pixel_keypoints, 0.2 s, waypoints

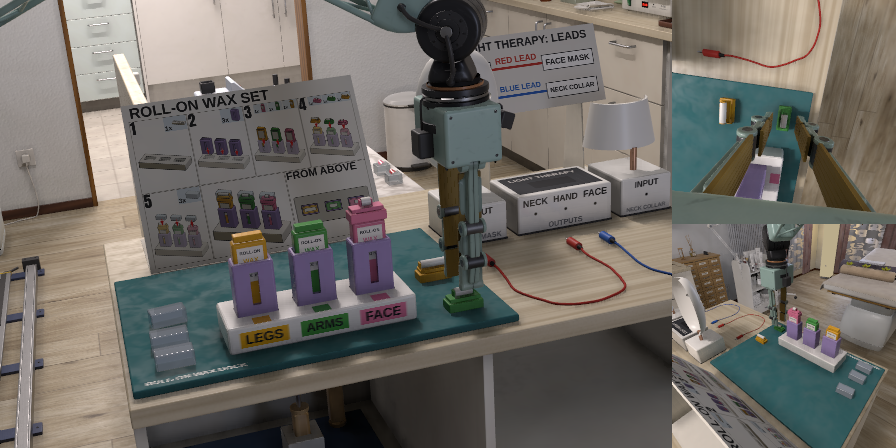R 180 59 1386, 8 94 33, 27 30 -91, 43. Camera 609, -8 -94 -33

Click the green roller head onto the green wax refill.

R622464505
